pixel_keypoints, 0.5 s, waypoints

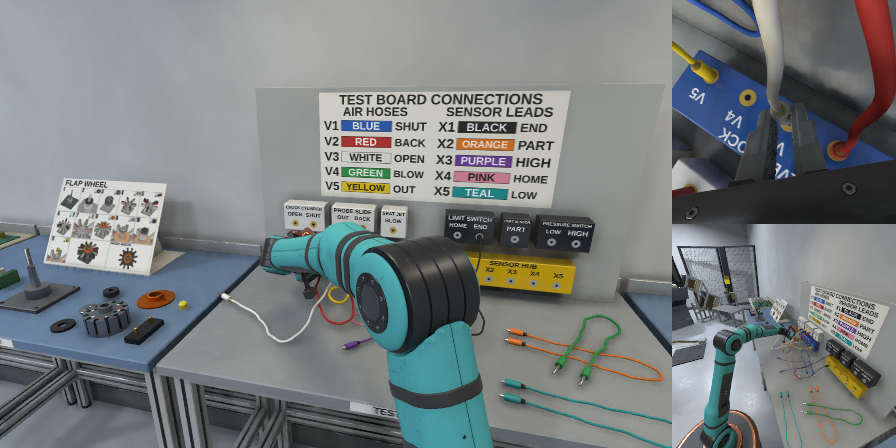R 2 132 1137, 62 25 74, -71 58 40, 13. Base. Camera 563, -1 -95 -33

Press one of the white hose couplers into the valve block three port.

R473557503503565506499570501
